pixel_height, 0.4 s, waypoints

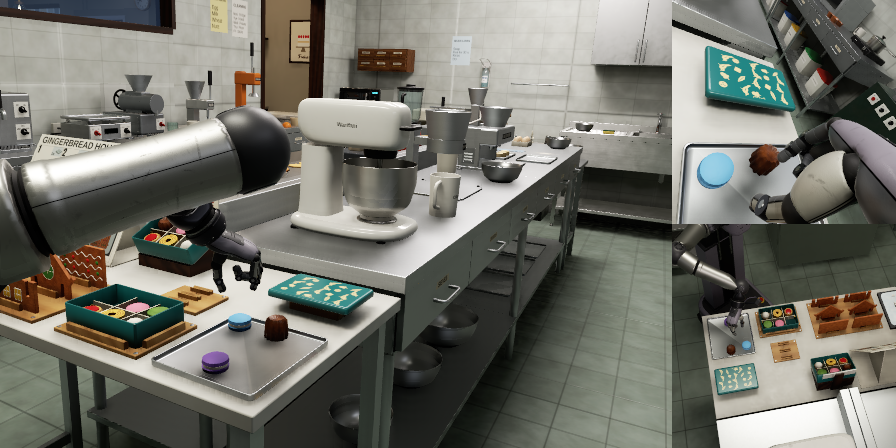R -152 345 916, -6 98 20, 96 0 28, 24, tips 13 14 104, 12 65 105, 5 36 62, -8 34 55. Base. Camera 441, 1 25 97, 100 -4 0

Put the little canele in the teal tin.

R278287096515500503501t500501500i500500500m500500500r500500500 B500500500
